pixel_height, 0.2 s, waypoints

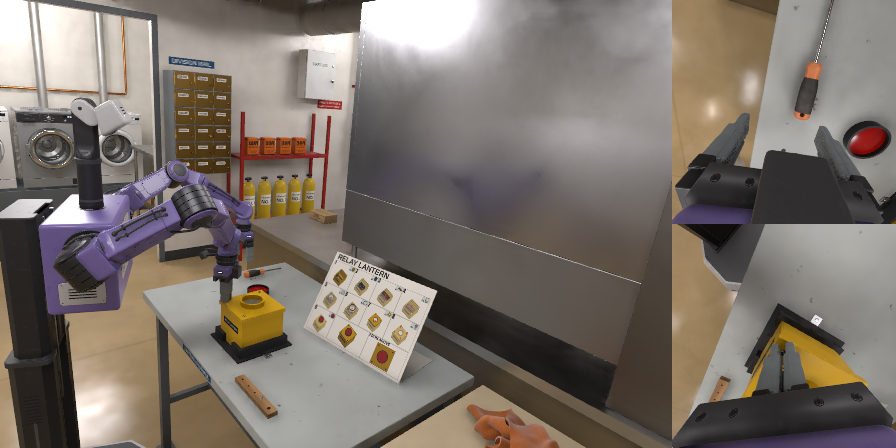R -311 661 1319, 0 100 0, 18 0 98, 8. L -362 717 1845, 0 100 0, 68 0 -73, 94. Base. Camera 809, 2 28 96, 100 -8 0

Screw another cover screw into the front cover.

R225296149499566500492 L242255092 B500500500
